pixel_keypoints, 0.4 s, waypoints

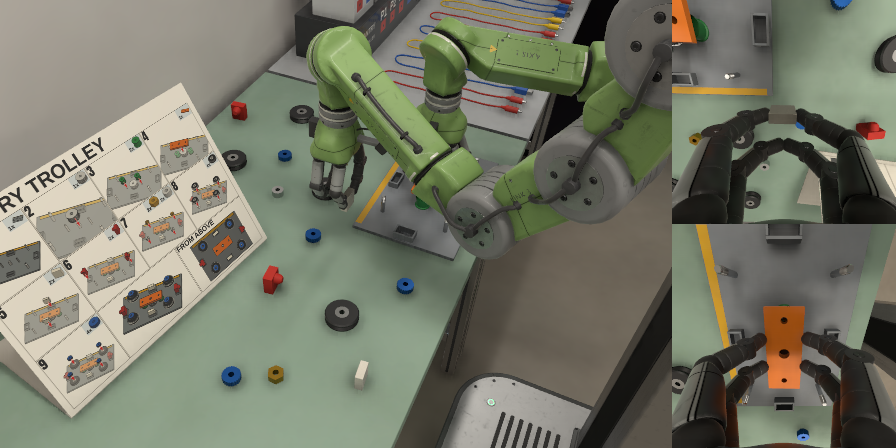R 178 -94 1153, 0 72 69, 91 29 -30, 37, tips 18 -26 146, 18 27 146, -18 26 146, -18 -27 146. L 3 -54 1052, 0 72 69, -44 62 -65, 24, tips 18 18 147, 18 -22 147, -18 -6 142, -18 6 142. Base. Camera 785, 0 -72 -69

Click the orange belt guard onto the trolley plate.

R601346503583422501605431505t500508498i500487497m500489497r500513497 L501364500497459505504444496t500483493i500525490m500508496r500491496 B500500500
